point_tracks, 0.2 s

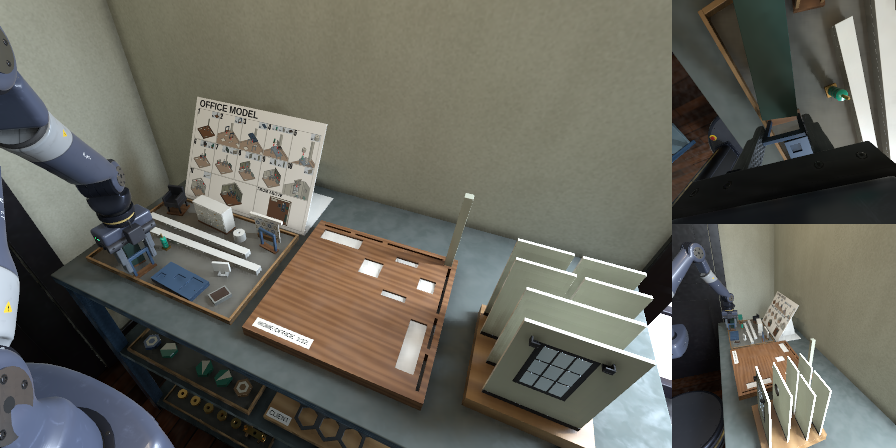R -462 82 837, -1 76 65, 53 -54 65, 52. Base. Camera 660, 1 -76 -65
0: (119.3, 218.4, 0.759)
1: (124.6, 267.4, 0.813)
2: (152.0, 248.8, 0.860)
base: (0.000, 0.000, 0.000)

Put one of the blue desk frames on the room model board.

0: (119.5, 218.6, 0.760)
1: (125.6, 267.1, 0.815)
2: (151.4, 249.5, 0.859)
